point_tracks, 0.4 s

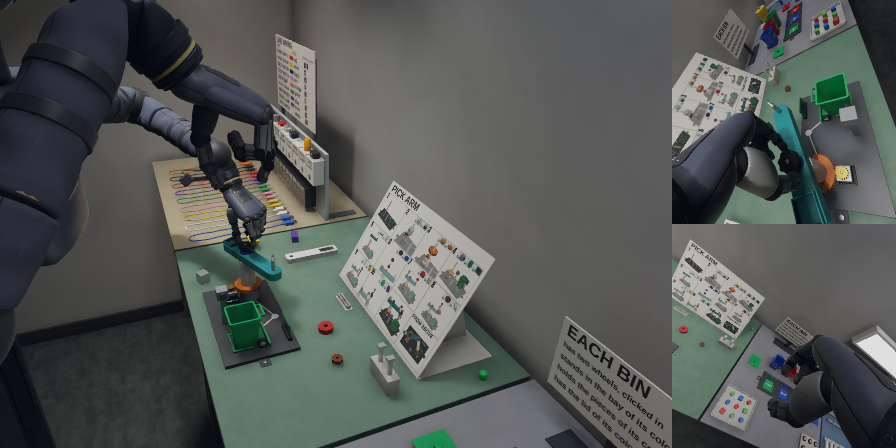R -113 -58 603, -1 88 47, 93 -16 33, 23, tips 14 21 124, 15 74 125, 6 43 74, -10 40 66, -21 39 59. L -220 47 1239, -1 88 47, -76 -32 57, 18, tips 15 -24 125, 15 -71 125, 7 -43 74, -10 -40 66, -22 -39 60. Base. Camera 788, 1 -88 -47
0: (230.3, 69.8, 0.547)
1: (220.7, 176.3, 0.596)
2: (256.6, 171.5, 0.610)
3: (0.014, 0.021, 0.124)
4: (0.015, 0.074, 0.125)
5: (0.006, 0.043, 0.074)
6: (-0.010, 0.040, 0.066)
7: (-0.021, 0.039, 0.059)
10: (240.8, 197.4, 1.183)
11: (239.3, 239.6, 1.250)
12: (249.6, 245.0, 1.228)
13: (0.015, -0.024, 0.125)
14: (0.015, -0.071, 0.125)
15: (0.007, -0.043, 0.074)
16: (-0.010, -0.040, 0.066)
17: (-0.022, -0.039, 0.060)
base: (0.000, 0.000, 0.000)

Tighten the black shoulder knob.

0: (230.5, 69.9, 0.547)
1: (220.6, 176.4, 0.596)
2: (256.9, 171.6, 0.610)
3: (0.015, 0.021, 0.124)
4: (0.015, 0.073, 0.125)
5: (0.006, 0.044, 0.073)
10: (240.9, 197.4, 1.183)
11: (241.8, 240.9, 1.245)
12: (247.2, 243.7, 1.234)
13: (0.018, -0.053, 0.115)
14: (0.019, -0.043, 0.116)
15: (0.007, -0.043, 0.072)
16: (-0.010, -0.040, 0.064)
17: (-0.021, -0.040, 0.058)
